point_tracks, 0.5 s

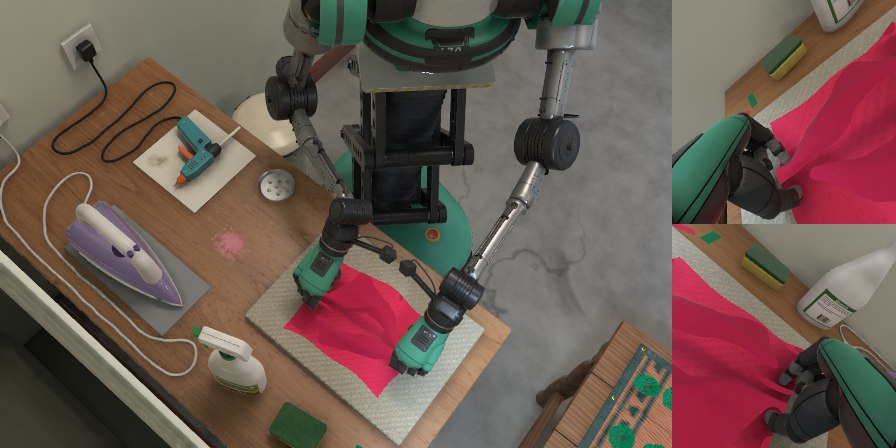R -31 148 1297, -5 45 89, -58 71 -39, 21, tips 15 21 125, 15 70 126, 6 43 74, -10 40 66, -22 39 59. L 135 263 1249, -5 44 89, 63 -68 37, 17, tips 14 -22 125, 16 -65 124, 6 -44 73, -10 -40 65, -22 -39 59. Camera 1260, 5 -44 -90
0: (321.8, 272.4, 1.190)
1: (325.8, 287.3, 1.305)
2: (314.1, 302.3, 1.289)
3: (0.015, 0.021, 0.125)
4: (0.015, 0.070, 0.126)
5: (0.006, 0.043, 0.074)
6: (-0.010, 0.040, 0.066)
7: (-0.022, 0.039, 0.059)
10: (412.6, 338.6, 1.142)
11: (408.4, 348.4, 1.256)
12: (397.4, 362.7, 1.242)
13: (0.014, -0.022, 0.125)
14: (0.016, -0.065, 0.124)
15: (0.006, -0.044, 0.073)
16: (-0.010, -0.040, 0.065)
17: (-0.022, -0.039, 0.059)

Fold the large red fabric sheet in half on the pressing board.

0: (321.8, 273.7, 1.195)
1: (322.6, 291.7, 1.306)
2: (316.6, 299.4, 1.298)
3: (0.014, 0.029, 0.125)
4: (0.015, 0.063, 0.125)
5: (0.006, 0.044, 0.074)
6: (-0.010, 0.041, 0.066)
7: (-0.021, 0.039, 0.059)
10: (412.3, 340.6, 1.146)
11: (405.5, 353.5, 1.258)
12: (399.6, 361.2, 1.250)
13: (0.017, -0.048, 0.118)
14: (0.019, -0.047, 0.119)
15: (0.006, -0.044, 0.067)
16: (-0.010, -0.040, 0.059)
17: (-0.021, -0.040, 0.054)
